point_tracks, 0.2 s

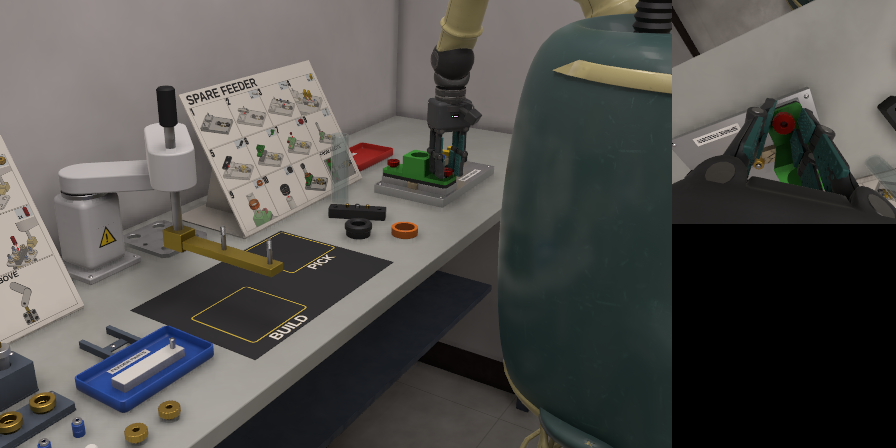R 238 -125 1655, 0 92 38, -95 12 -28, 31. Base. Camera 1449, 0 -92 -38
0: (448.5, 110.8, 1.609)
1: (456.2, 164.1, 1.662)
2: (434.5, 166.5, 1.647)
base: (0.000, 0.000, 0.000)

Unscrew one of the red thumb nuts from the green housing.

0: (448.4, 110.5, 1.609)
1: (457.3, 165.6, 1.651)
2: (433.3, 164.4, 1.659)
